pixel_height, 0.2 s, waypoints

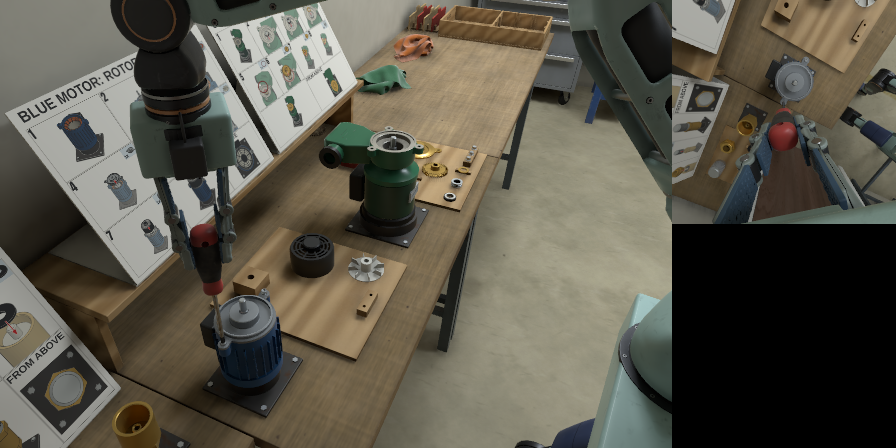R -160 409 486, -1 100 0, 95 1 30, 31. Camera 719, 0 61 79, 100 1 0

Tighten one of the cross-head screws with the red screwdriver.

R206248306500500499470
